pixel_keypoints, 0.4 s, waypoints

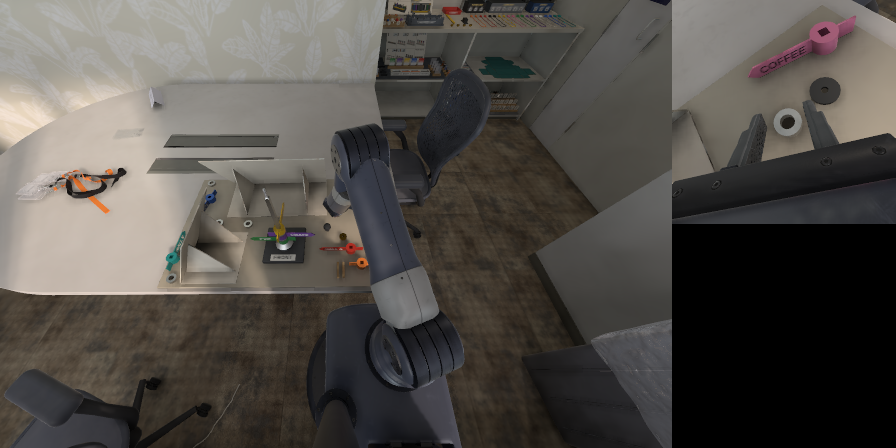R 65 -115 963, 30 -22 93, 92 33 -22, 44. Base. Head 0 56. Camera 778, 0 -56 -83

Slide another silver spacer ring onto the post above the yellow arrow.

R507467516507457514521464514
